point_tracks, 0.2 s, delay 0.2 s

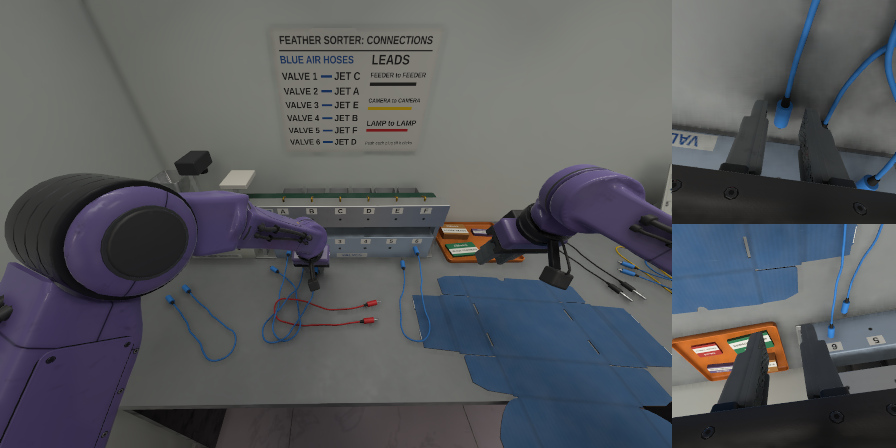R 332 70 480, -1 50 87, -100 1 -1, 30. L -63 133 681, 2 50 87, -100 -2 3, 30. Base. Head 0 38. Camera 552, 0 -79 -62
0: (533.3, 228.9, 0.376)
1: (501.8, 255.6, 0.480)
2: (478.4, 255.7, 0.480)
10: (309.8, 251.3, 0.577)
11: (306.1, 266.5, 0.682)
12: (322.4, 266.8, 0.681)
base: (0.000, 0.000, 0.000)
head: (0.000, 0.665)

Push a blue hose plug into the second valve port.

0: (533.5, 228.9, 0.376)
1: (501.9, 255.6, 0.480)
2: (478.5, 255.8, 0.480)
10: (310.9, 253.0, 0.586)
11: (306.7, 267.8, 0.690)
12: (322.9, 268.0, 0.690)
head: (-0.001, 0.664)
